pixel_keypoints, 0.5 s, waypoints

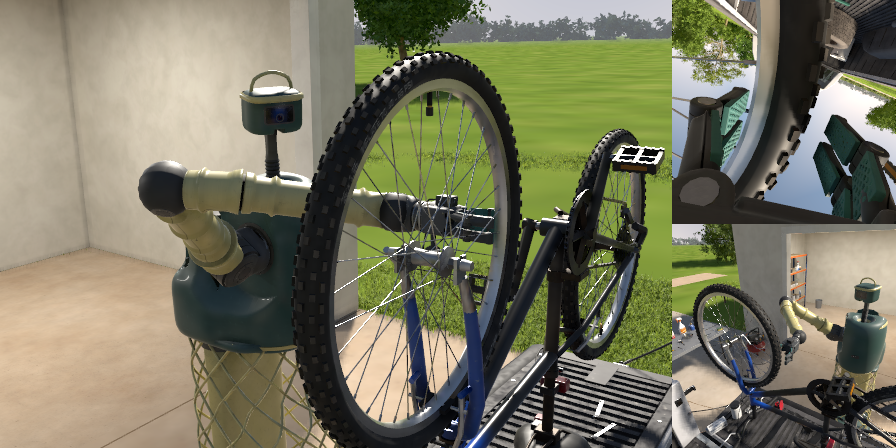R 310 6 1368, 80 14 -59, 61 -13 79, 75. Camera 1037, -2 -97 -25

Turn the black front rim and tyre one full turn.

R606490504649507501672497509
